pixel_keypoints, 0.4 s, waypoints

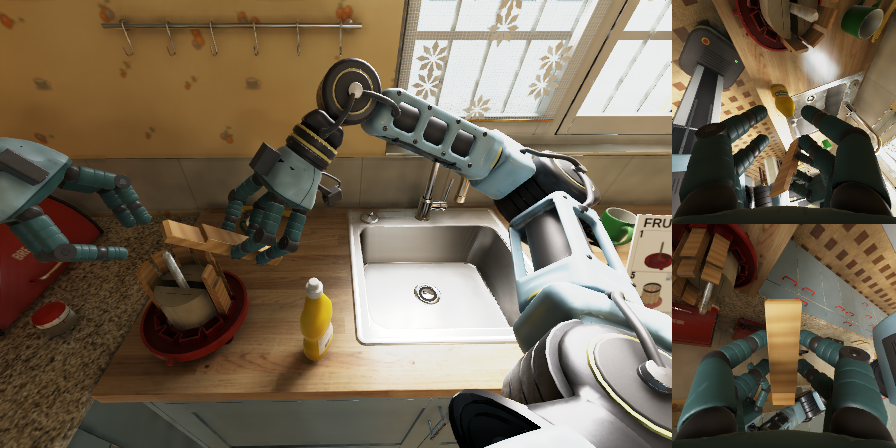R -117 25 348, -59 79 16, 56 54 -63, 25, tips 19 -21 130, 19 20 130, -19 20 130, -19 -21 130. L -271 13 334, 44 55 71, 18 -83 53, 34, tips 19 25 131, 19 -25 131, -19 -25 131, -19 25 131. Base. Head -34 40. Camera 1503, 0 -77 -64

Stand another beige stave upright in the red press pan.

R462414500406518487414538514t500521493i500466482m500466481r500535481 L126357262308451248272515341i500500500m500500500 B500500500
